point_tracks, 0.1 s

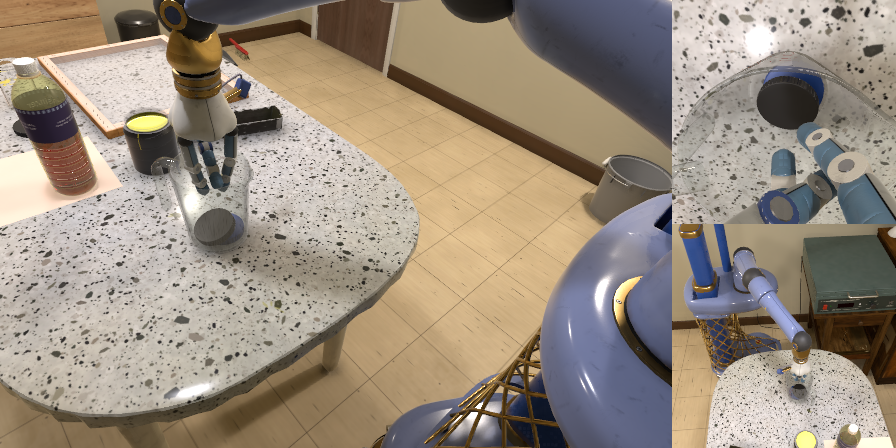R -198 -75 651, -11 70 70, 52 65 -56, 29, tips 0 33 130, 12 13 155, -15 8 156. Camera 530, 9 -73 -68
0: (200.6, 107.2, 0.566)
1: (204.2, 166.7, 0.664)
2: (215.1, 184.8, 0.637)
3: (0.000, 0.033, 0.130)
4: (0.012, 0.013, 0.155)
5: (-0.015, 0.008, 0.156)

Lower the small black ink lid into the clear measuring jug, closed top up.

0: (202.2, 123.3, 0.585)
1: (204.1, 177.8, 0.683)
2: (214.7, 196.4, 0.657)
5: (-0.014, 0.007, 0.155)
